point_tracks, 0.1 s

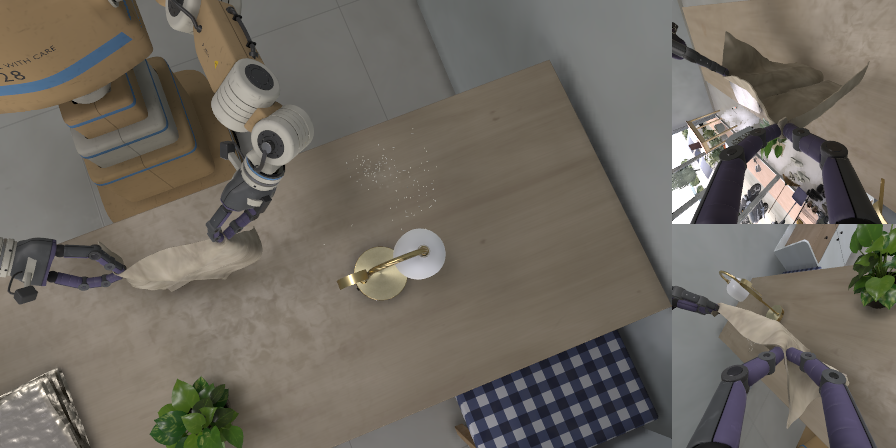R -379 81 856, 82 18 54, -48 73 48, 0, tips 0 -7 148, 0 9 148. L -183 15 833, -48 58 66, 65 -28 71, 0, tips 0 6 147, 0 -10 147. Camera 1937, 0 -17 -99
0: (32.5, 260.2, 0.792)
1: (114.6, 266.3, 0.852)
2: (111.5, 274.3, 0.861)
3: (0.000, -0.007, 0.148)
4: (0.000, 0.009, 0.148)
10: (251.0, 187.0, 0.754)
11: (229.4, 230.5, 0.841)
12: (219.8, 234.0, 0.826)
13: (0.000, 0.006, 0.147)
14: (0.000, -0.010, 0.147)

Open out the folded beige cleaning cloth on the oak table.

0: (27.9, 261.8, 0.778)
1: (111.4, 268.1, 0.841)
2: (108.0, 277.5, 0.848)
3: (0.000, 0.007, 0.142)
4: (0.000, -0.009, 0.140)
10: (252.0, 186.6, 0.752)
11: (230.6, 231.7, 0.837)
12: (220.7, 234.7, 0.823)
13: (0.000, -0.004, 0.142)
14: (0.000, 0.006, 0.140)
